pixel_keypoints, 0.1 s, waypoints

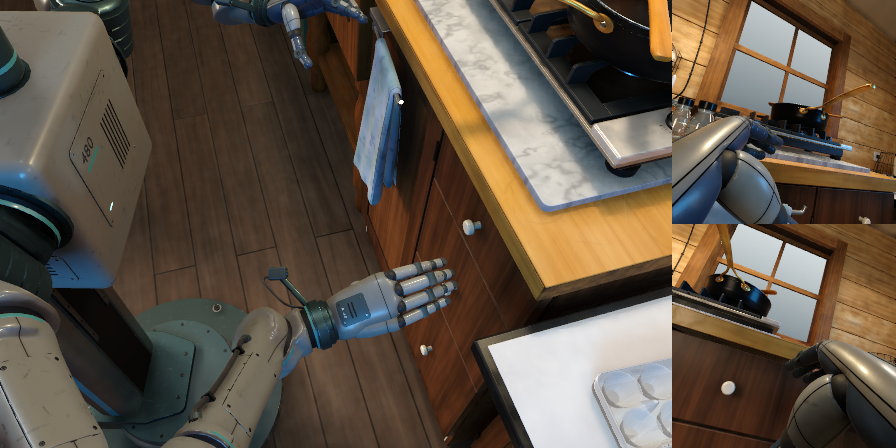R 107 80 773, 69 -11 71, 64 -38 -67, 93, tips 15 -10 122, 21 104 119, 4 105 123, -12 105 119, -29 102 98. L -8 -312 911, 56 81 -18, -75 59 31, 93, tips 15 10 122, 21 -103 119, 4 -105 123, -13 -106 119, -28 -102 98. Camera 756, 0 -56 -83

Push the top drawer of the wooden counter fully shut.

done
